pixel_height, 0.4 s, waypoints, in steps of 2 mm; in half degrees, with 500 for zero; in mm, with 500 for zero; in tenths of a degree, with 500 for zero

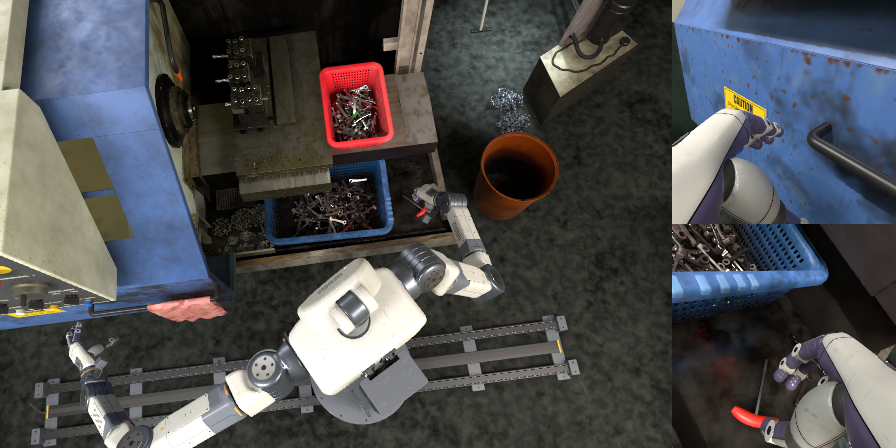R 263 1792 703, 0 100 0, -60 0 80, 38, tips 15 21 125, 23 73 125, 6 73 125, -10 40 65, -22 40 58. L -795 1539 196, 7 67 74, 91 26 -32, 96, tips 15 12 123, 21 -106 124, 4 -106 125, -13 -107 122, -28 -104 102. Base. Camera 2565, -4 94 33, 100 4 0

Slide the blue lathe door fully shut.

R424203434500500500501t500500500i500500500m500501500r500500500l501499502 L102317507501500501500t500500500i500500500m500500500 B500500500
